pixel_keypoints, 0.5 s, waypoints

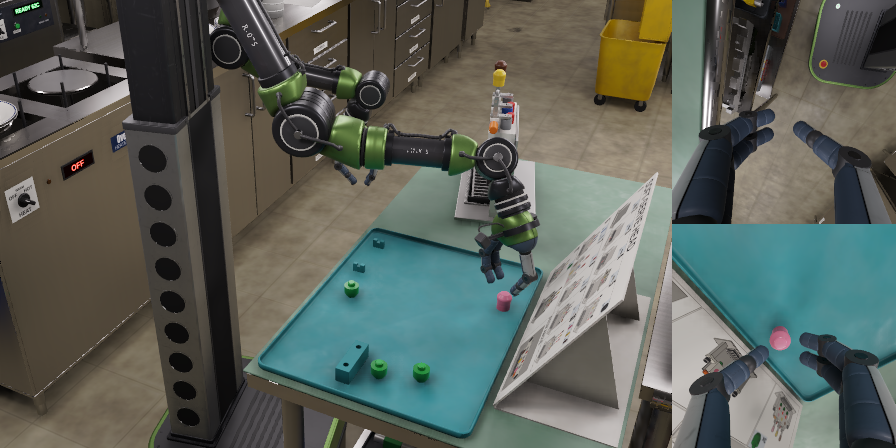R 315 106 1397, -2 84 55, -56 -46 68, 33, tips 0 -26 145, 12 25 147, -12 24 146. L 61 -114 1869, 19 86 47, -96 7 27, 20, tips 0 19 145, 12 -18 147, -12 -18 147. Base. Camera 1772, 0 -86 -51

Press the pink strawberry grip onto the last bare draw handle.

R676512500679604498656579501t500500500i500500500m500500500 L514364500514431501532429500t500500500i500500500m500500500 B500500500
